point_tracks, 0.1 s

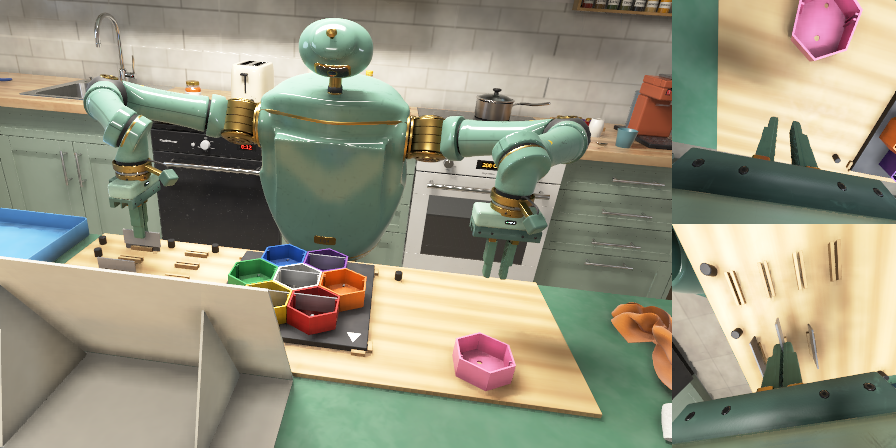R -402 14 958, -7 90 43, -13 42 -90, 2. L 287 84 838, -6 91 42, -99 -10 9, 18. Base. Camera 531, 6 -90 -42
0: (132.9, 174.9, 0.906)
1: (142.6, 227.8, 0.967)
2: (137.2, 232.3, 0.948)
10: (508.2, 208.6, 0.787)
11: (483.4, 268.5, 0.840)
12: (504.8, 270.8, 0.836)
base: (0.000, 0.000, 0.000)

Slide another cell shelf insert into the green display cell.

0: (155.4, 172.0, 0.890)
1: (163.7, 226.2, 0.950)
2: (159.1, 230.4, 0.932)
10: (508.6, 208.8, 0.787)
11: (483.6, 268.7, 0.839)
12: (505.1, 271.1, 0.836)
